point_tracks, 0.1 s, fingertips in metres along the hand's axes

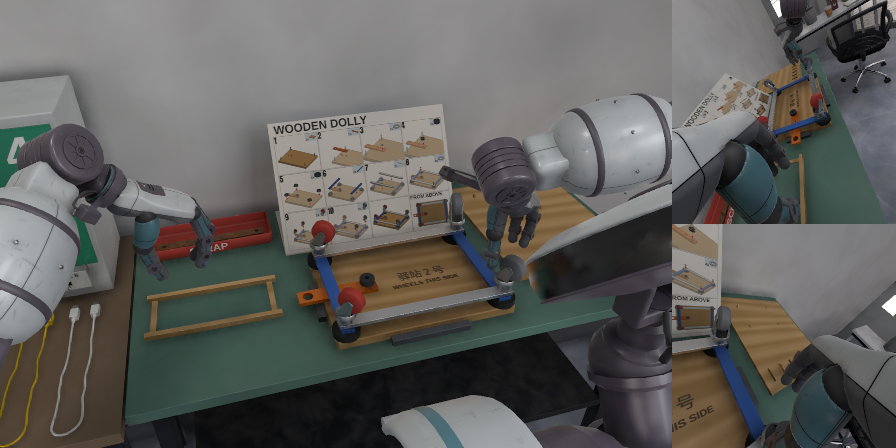R 327 45 1043, 3 83 56, 67 -43 60, 75, tips 21 10 154, 30 106 155, 6 105 155. L -259 65 898, 3 82 57, -83 34 -45, 42, tips 21 -27 153, 29 -90 155, 5 -89 155. Base. Camera 771, -3 -82 -57
0: (514.6, 192.9, 0.975)
1: (492.4, 257.8, 1.014)
2: (516.4, 235.2, 1.071)
3 thumb: (0.021, 0.010, 0.154)
4 index: (0.030, 0.106, 0.155)
5 middle: (0.006, 0.105, 0.155)
10: (163.9, 200.9, 0.829)
11: (160.8, 269.1, 0.884)
12: (196.8, 255.0, 0.912)
13 thumb: (0.021, -0.027, 0.153)
14 index: (0.029, -0.090, 0.155)
15 middle: (0.005, -0.089, 0.155)
base: (0.000, 0.000, 0.000)

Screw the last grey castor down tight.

0: (512.8, 188.5, 0.987)
1: (491.4, 253.1, 1.026)
2: (513.6, 229.8, 1.085)
3 thumb: (0.021, 0.009, 0.154)
5 middle: (0.006, 0.106, 0.155)
10: (163.8, 201.2, 0.829)
11: (160.8, 269.2, 0.884)
12: (196.6, 255.3, 0.911)
14 index: (0.029, -0.089, 0.154)
15 middle: (0.005, -0.090, 0.155)
